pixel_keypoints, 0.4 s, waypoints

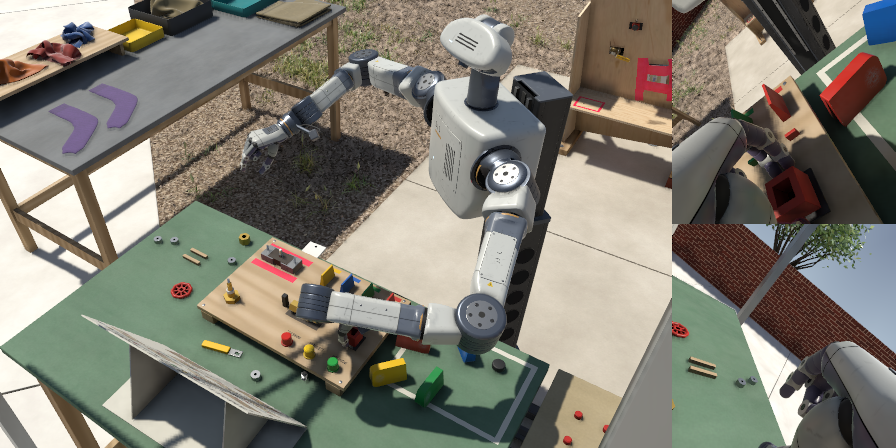R -236 -159 1737, -41 83 39, -77 -8 -63, 28, tips 15 17 125, 15 77 126, 6 43 74, -10 40 66, -21 40 59. L 38 251 1404, 4 75 66, -56 57 -61, 44, tips 15 -17 124, 24 -76 125, 7 -76 125, -10 -40 61, -22 -39 56. Base. Camera 2013, -3 -76 -65

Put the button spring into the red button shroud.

R432360500425417502409414498t500500500i500500500m500500499r500500499l499500500 L514595485508661488522636485t500499500i500500500m500500500r500500504l500501503 B500500500
